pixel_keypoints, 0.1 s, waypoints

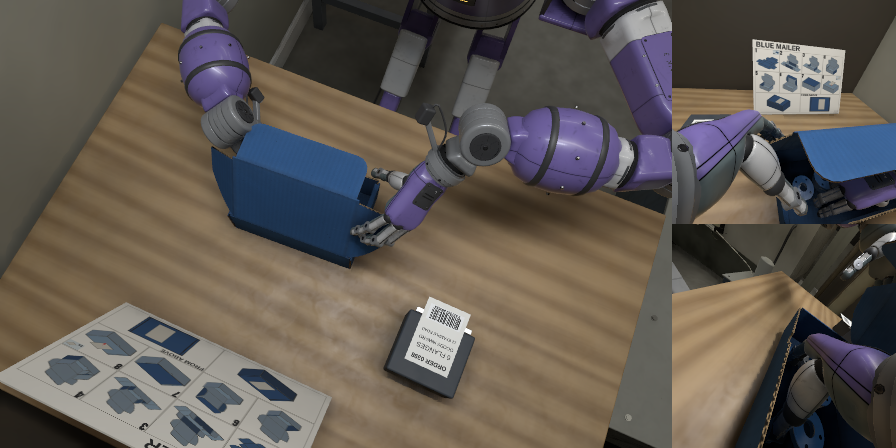R -69 -81 1046, 3 31 95, 92 37 -15, 96, tips 15 -10 123, 24 105 125, 6 106 125, -10 40 66. L 54 -35 871, -56 -2 83, 30 -94 18, 89, tips 15 6 125, 21 -99 126, 4 -98 125, -12 -99 122. Base. Camera 1792, -1 -29 -96

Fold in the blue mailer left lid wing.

R459402508439424507491455508t501503501m498500501r500500500 L586477495545433495527523496t500499500i500499499m501502500r501502501 B500499500
